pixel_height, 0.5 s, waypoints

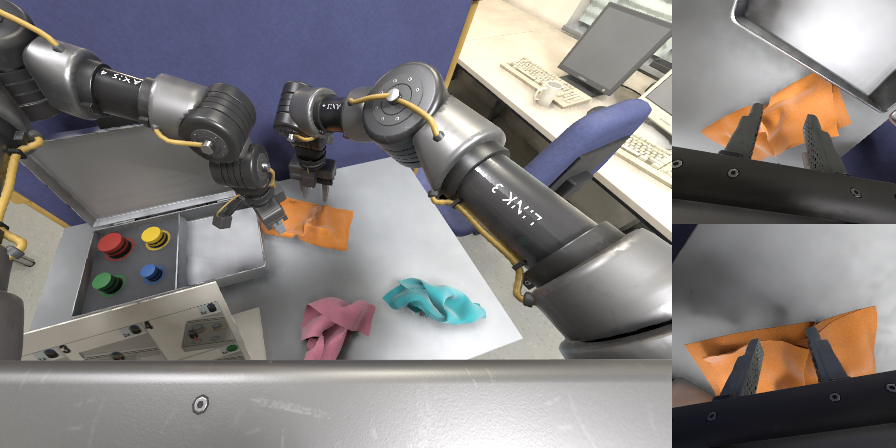R -58 553 469, 0 100 -2, 97 -1 -22, 47. L -144 498 342, 5 99 15, -57 -10 82, 44. Base. Head 0 56. Camera 600, 0 83 56, 100 0 0

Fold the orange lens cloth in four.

R315197033499502500494 L290226078508453492502 B500500500
